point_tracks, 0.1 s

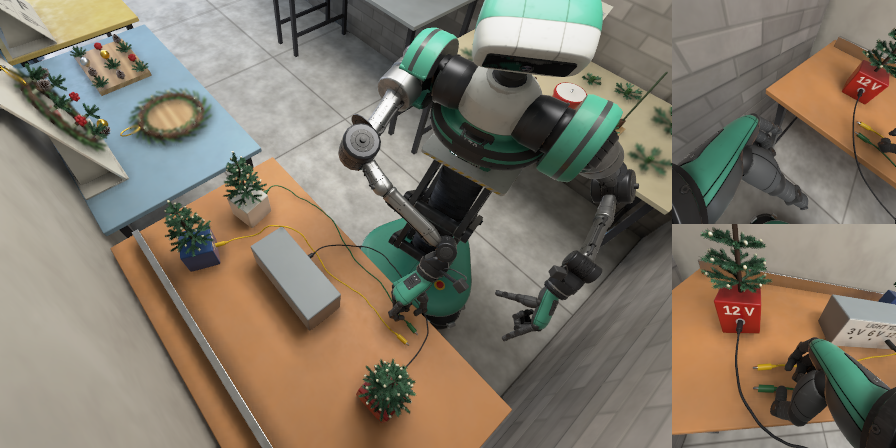R 195 251 966, 11 81 58, -96 24 -16, 14, tips 17 27 106, 17 68 107, 6 43 74, -10 40 66, -22 39 60. L 442 243 951, -69 22 69, -3 -96 28, 70, tips 15 12 123, 15 -103 124, 7 -43 74, -10 -40 66, -21 -39 59. Base. Camera 1776, 2 -52 -85
0: (408.3, 284.9, 0.896)
1: (413.6, 314.8, 0.969)
2: (401.9, 318.4, 0.963)
3: (0.017, 0.027, 0.106)
4: (0.017, 0.068, 0.107)
5: (0.006, 0.043, 0.074)
6: (-0.010, 0.040, 0.066)
7: (-0.022, 0.039, 0.060)
10: (552.6, 312.7, 0.868)
11: (499.7, 297.6, 0.963)
12: (505.2, 332.8, 0.938)
13: (0.015, 0.012, 0.123)
14: (0.015, -0.103, 0.124)
15: (0.007, -0.043, 0.074)
16: (-0.010, -0.040, 0.066)
17: (-0.021, -0.039, 0.059)
base: (0.000, 0.000, 0.000)

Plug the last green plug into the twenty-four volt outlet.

0: (407.7, 286.7, 0.901)
1: (413.2, 316.1, 0.973)
2: (401.6, 319.9, 0.967)
4: (0.017, 0.067, 0.107)
6: (-0.010, 0.040, 0.065)
7: (-0.021, 0.039, 0.059)
10: (552.6, 312.7, 0.868)
11: (499.7, 297.5, 0.964)
12: (505.2, 333.0, 0.938)
13: (0.015, 0.012, 0.124)
14: (0.015, -0.105, 0.124)
